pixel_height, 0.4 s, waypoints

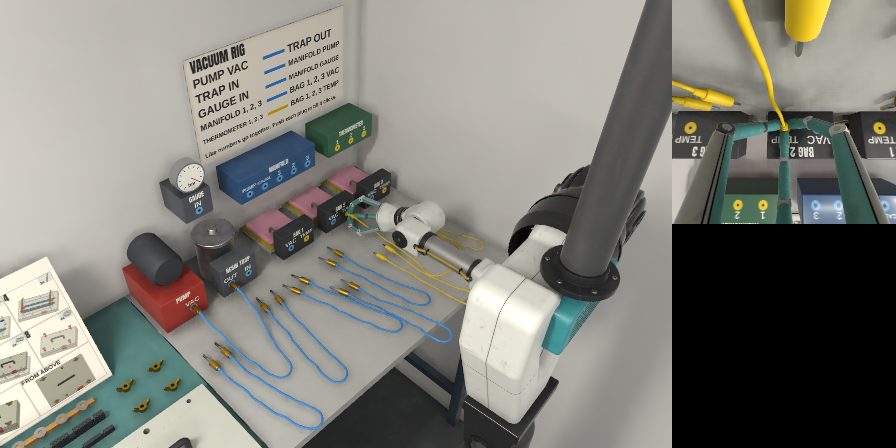R 46 1069 1313, -61 47 64, -79 -44 -43, 7, tips 0 -10 198, 9 5 199, -8 5 198. Base. Camera 1101, 0 64 77, 100 0 0

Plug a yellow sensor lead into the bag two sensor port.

R349214031499500499520t500523491i470481483m526484487 B500500500
